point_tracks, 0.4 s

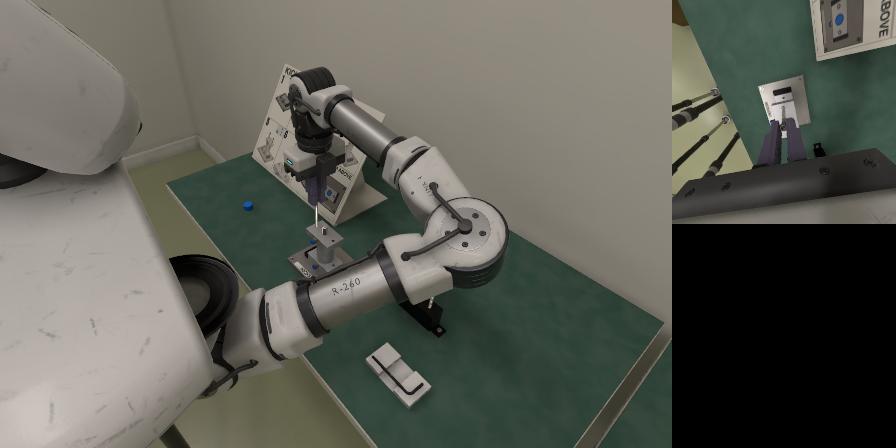R -40 -55 799, -1 75 66, 78 -41 47, 9. Base. Camera 669, 1 -75 -66
0: (313.7, 144.4, 0.720)
1: (309.7, 198.9, 0.792)
2: (321.1, 193.6, 0.806)
base: (0.000, 0.000, 0.000)

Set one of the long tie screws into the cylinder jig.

0: (313.8, 149.4, 0.727)
1: (311.5, 202.2, 0.801)
2: (319.5, 198.5, 0.811)
